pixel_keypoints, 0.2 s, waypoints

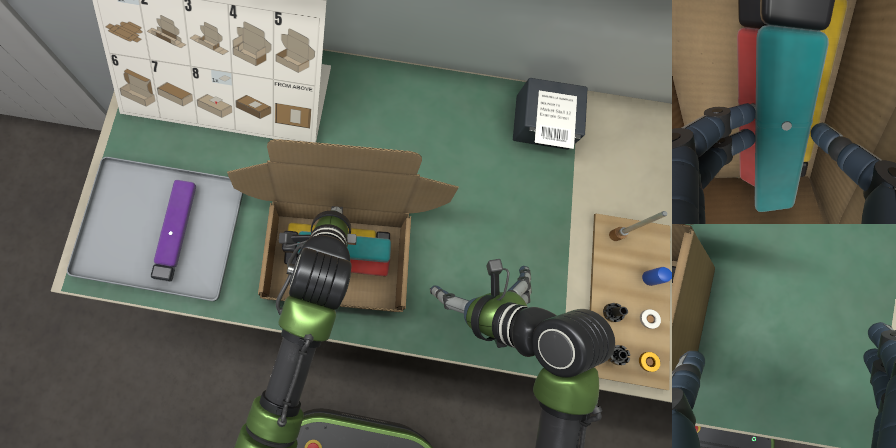R 245 103 867, 8 -25 96, 98 -17 -12, 126, tips 0 -75 145, 12 74 146, -12 74 147. L 0 39 957, 7 14 99, 9 -99 14, 45, tips 0 31 144, 12 -31 146, -12 -31 146. Base. Camera 1760, 1 -26 -97

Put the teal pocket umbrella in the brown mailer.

R659635500t500500500i500500500m500500500 L493521462500501467496559468t500500500i500499500m500499500 B500500500
